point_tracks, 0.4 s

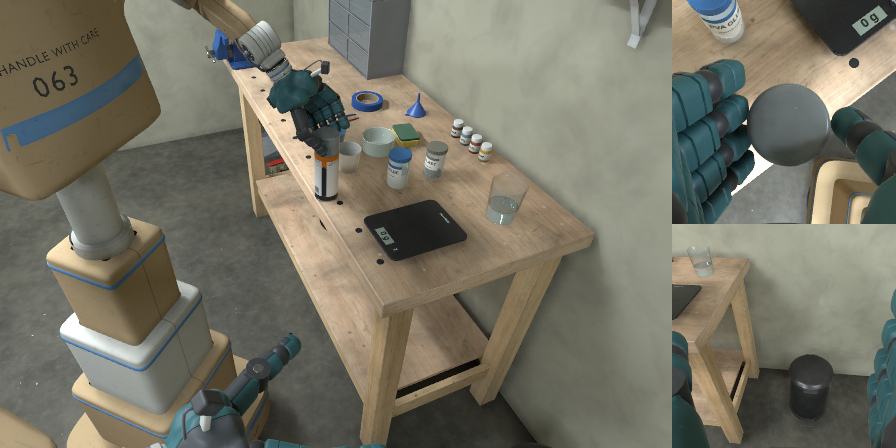R -22 225 585, 84 -15 53, 50 61 -61, 156, tips 0 -96 181, 43 93 184, 14 93 184, -14 93 184, -43 93 184. L -27 -224 1212, 55 71 45, -23 64 -73, 68, tips 0 54 181, 43 -40 184, 14 -40 184, -14 -40 184, -43 -40 184. Camera 823, 2 -75 -66
0: (222.5, 447.2, 0.522)
1: (285.4, 351.6, 0.639)
2: (355.1, 475.4, 0.531)
3: (0.000, -0.096, 0.181)
4: (0.043, 0.093, 0.184)
5: (0.014, 0.093, 0.184)
6: (-0.014, 0.093, 0.184)
7: (-0.043, 0.093, 0.184)
10: (296.4, 94.8, 1.158)
11: (319.8, 143.2, 1.180)
12: (328.2, 125.6, 1.244)
13: (0.000, 0.054, 0.181)
14: (0.043, -0.040, 0.184)
15: (0.014, -0.040, 0.184)
16: (-0.014, -0.040, 0.184)
17: (-0.043, -0.040, 0.184)

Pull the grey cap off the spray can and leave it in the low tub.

0: (222.4, 447.2, 0.522)
1: (285.4, 351.6, 0.639)
2: (355.0, 475.4, 0.531)
10: (295.9, 93.9, 1.158)
11: (320.4, 139.9, 1.188)
12: (326.7, 126.8, 1.236)
13: (0.000, 0.042, 0.180)
14: (0.043, -0.033, 0.183)
15: (0.014, -0.033, 0.183)
16: (-0.014, -0.033, 0.183)
17: (-0.043, -0.033, 0.183)
